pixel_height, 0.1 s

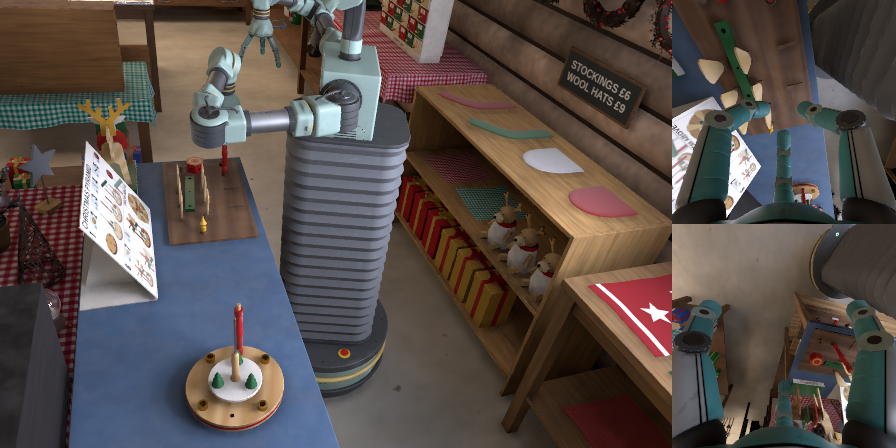R -211 727 2011, 0 100 0, 0 0 -100, 142, tips 0 -82 147, 71 41 147, -71 41 147. L -263 818 1535, 1 100 -1, 85 0 53, 37, tips 0 26 147, 23 -13 147, -23 -14 146. Base. Camera 1066, 6 59 81, 99 -10 0

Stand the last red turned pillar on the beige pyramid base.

R259057339500500500500i500500500m500500500 L224126248500520501500t500500500i500500500m500501500 B500500500
